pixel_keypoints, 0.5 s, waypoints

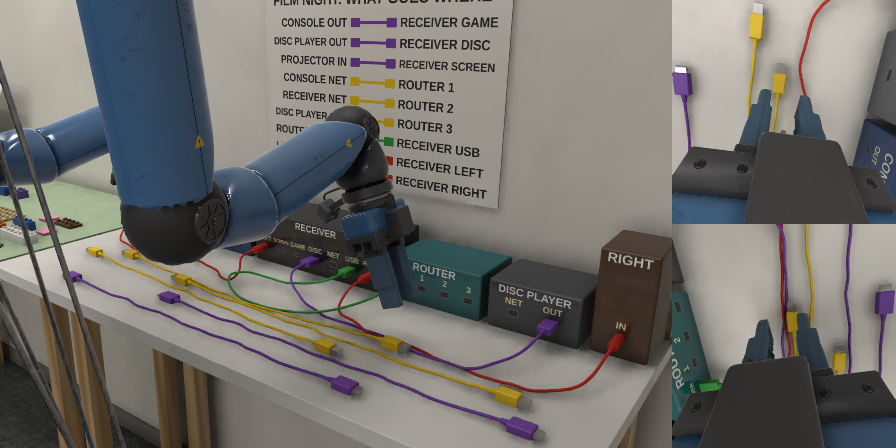R 83 95 891, 29 95 9, -56 24 -79, 28. L -370 -9 1226, -25 83 49, 67 -21 71, 28. Base. Camera 426, 0 -96 -29

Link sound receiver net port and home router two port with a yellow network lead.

R530486507563606503544622505 L304414508307494507285503505 B500500500
